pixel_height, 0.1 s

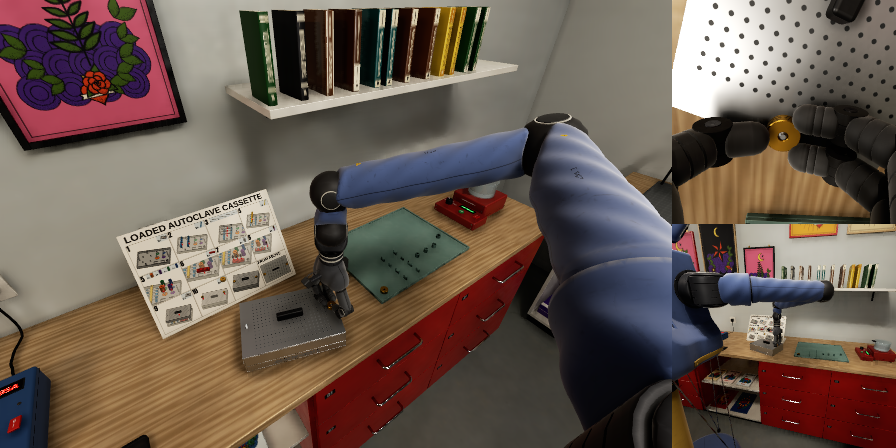R -14 686 558, -1 100 0, -58 -1 81, 14, tips 0 -22 158, 15 15 161, -15 14 161. Base. Camera 756, 0 59 81, 100 0 0

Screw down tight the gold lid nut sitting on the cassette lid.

R331305070500514500499 B500500500
